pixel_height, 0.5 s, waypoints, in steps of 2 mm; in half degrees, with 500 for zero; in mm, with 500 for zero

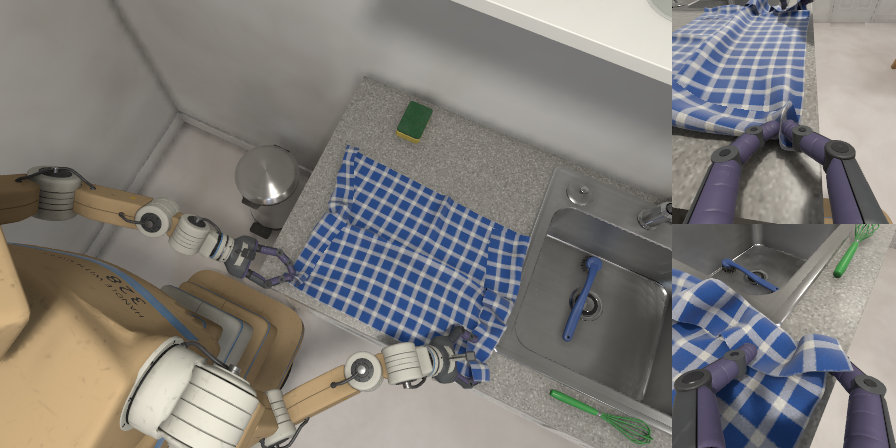R 317 1017 9, 78 62 6, 8 0 -100, 53, tips 0 -35 146, 0 34 147. L -99 1016 188, 83 50 -27, -31 0 -95, 0, tips 0 5 147, 0 -11 148. Camera 1956, 1 96 29, 100 -1 0

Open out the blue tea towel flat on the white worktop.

R470345507500487497506t500497500i500503500 L286274470t500489495i500518492
